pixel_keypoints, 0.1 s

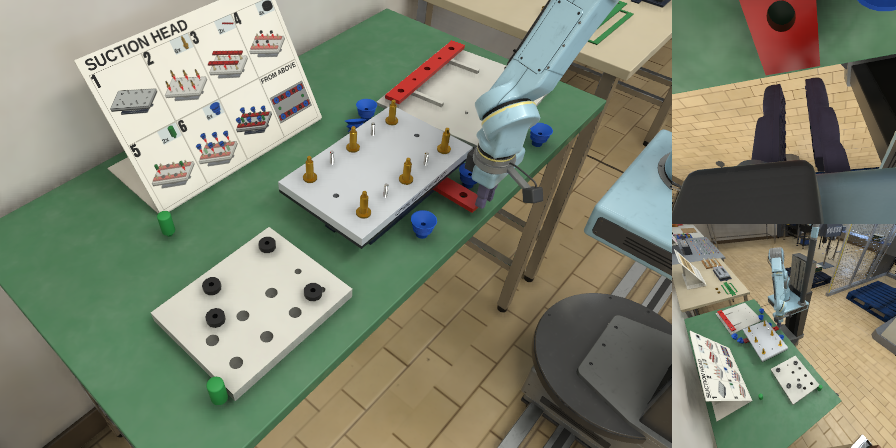R 266 -44 1029, 0 68 73, 68 -53 50, 15. Base. Camera 769, 0 -68 -73

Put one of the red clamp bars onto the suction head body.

R648384502624475493646447510
